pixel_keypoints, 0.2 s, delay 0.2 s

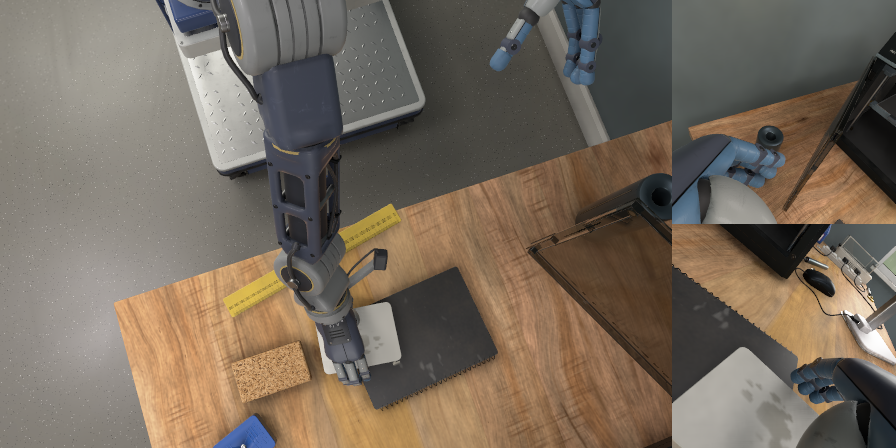R 31 175 913, 17 18 97, 19 96 -21, 81, tips 13 -19 99, 17 98 99, 3 98 101, -10 98 97. L 200 -151 573, -18 91 38, -93 -4 -36, 81, tips 13 10 103, 18 -89 104, 3 -89 105, -11 -90 102. Camera 953, 0 -17 -99

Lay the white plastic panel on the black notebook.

R507670503513620502526718502t500500500i500500500m500500500r500500500 L747102500662255500746275500
